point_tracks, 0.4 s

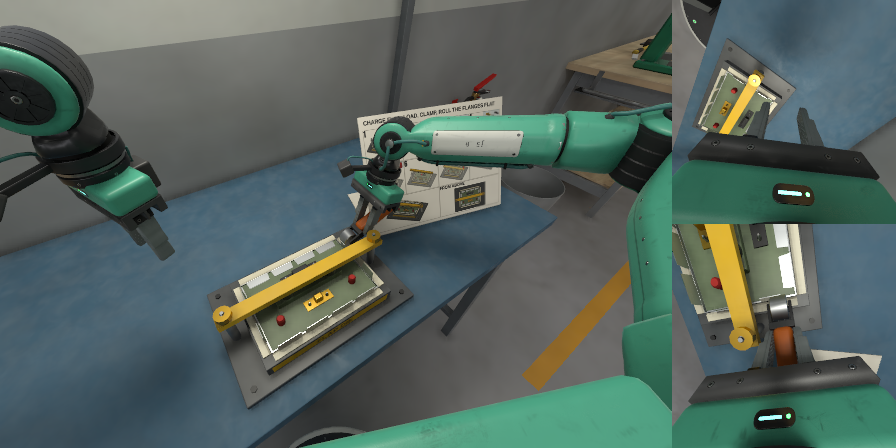R 64 0 629, -23 78 58, -55 -60 59, 28. L -258 26 375, 0 70 71, -86 -37 36, 41. Base. Head -10 45. Camera 1396, 0 -70 -71
0: (379.2, 178.0, 0.560)
1: (368.6, 229.1, 0.615)
2: (356.3, 217.0, 0.643)
10: (97.4, 169.2, 0.290)
11: (138.3, 233.4, 0.386)
12: (164.9, 250.4, 0.365)
base: (0.000, 0.000, 0.000)
head: (-0.176, 0.786)

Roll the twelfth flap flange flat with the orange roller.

0: (360.7, 177.7, 0.529)
1: (358.9, 224.1, 0.607)
2: (353.6, 218.9, 0.619)
10: (96.2, 169.5, 0.290)
11: (137.7, 233.6, 0.386)
12: (164.2, 250.6, 0.364)
